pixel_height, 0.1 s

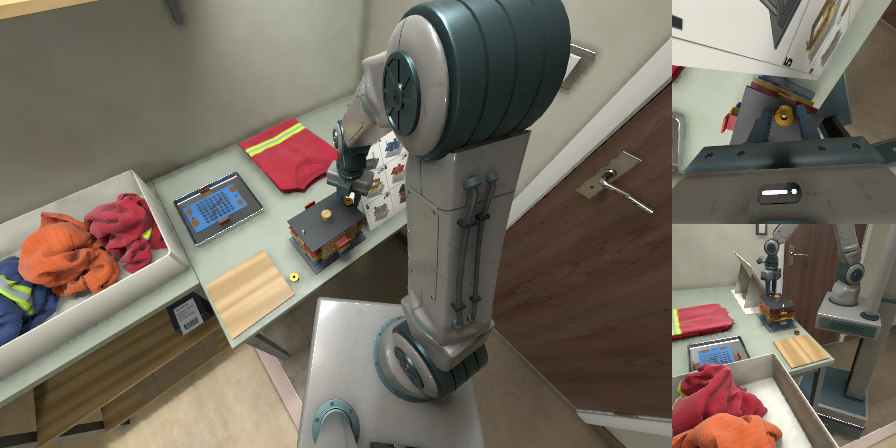R 35 565 439, 0 100 0, 92 0 -39, 36. Base. Head 6 57. Camera 703, 0 84 54, 100 0 0

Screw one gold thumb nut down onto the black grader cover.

R347201138499444500500 B500500500
